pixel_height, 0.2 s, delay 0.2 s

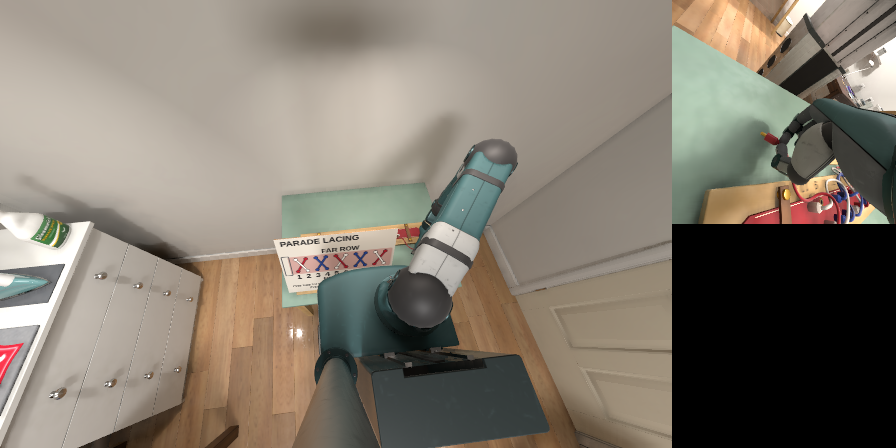R 348 935 341, -9 100 4, -44 0 -90, 0, tips 18 38 107, 20 52 108, 7 44 65. Base. Head -6 63. Camera 965, 0 89 45, 100 0 0

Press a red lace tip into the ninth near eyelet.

R414250032500500500500t500504498i500495497m500500500 B500500500
